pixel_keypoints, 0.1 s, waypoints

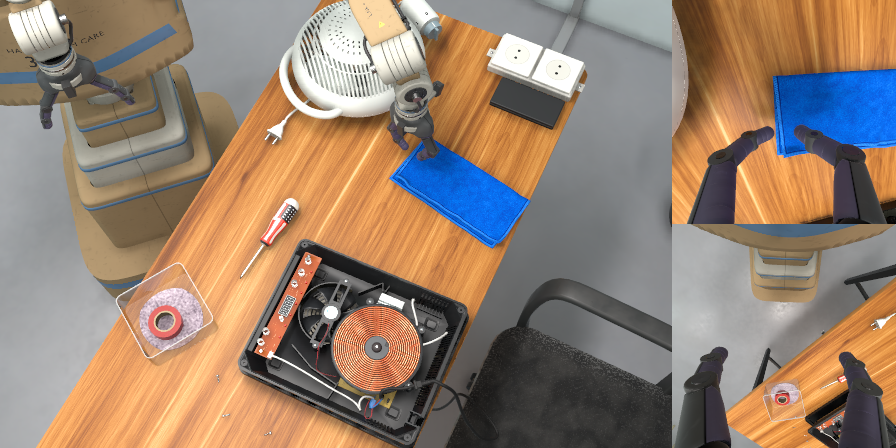R -434 -199 1447, 4 40 92, 95 -29 9, 126, tips 0 -74 146, 0 74 147. L 152 -147 1634, 10 43 90, 77 53 -34, 22, tips 0 20 145, 0 -19 145. Camera 1488, -4 -40 -92

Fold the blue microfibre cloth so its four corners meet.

R230272500212347500293312500 L573347512581403512567389511t500501501i500498501
